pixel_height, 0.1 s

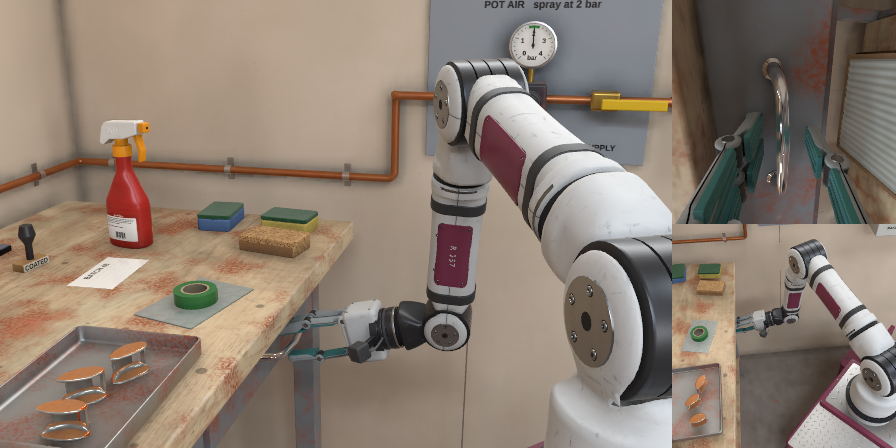R -68 520 1020, -93 26 26, 25 97 -7, 39. Camera 571, 0 30 95, 100 1 0

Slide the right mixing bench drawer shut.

R305338055499501500500
